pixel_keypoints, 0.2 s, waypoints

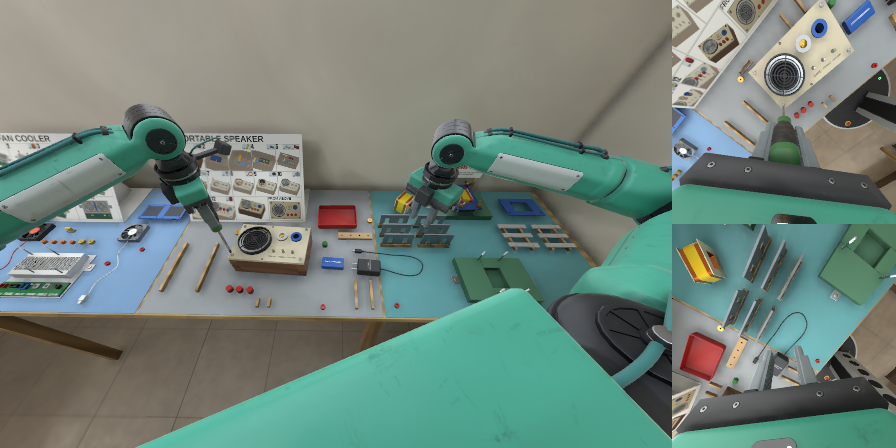R 222 -16 585, 0 66 75, 64 58 -51, 30. L -294 -15 525, 1 65 76, 56 63 -54, 29. Base. Head -20 49. Camera 619, 0 -66 -75

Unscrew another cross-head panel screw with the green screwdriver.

R599435500 L348427498373495510376485485 B500500500 E500500
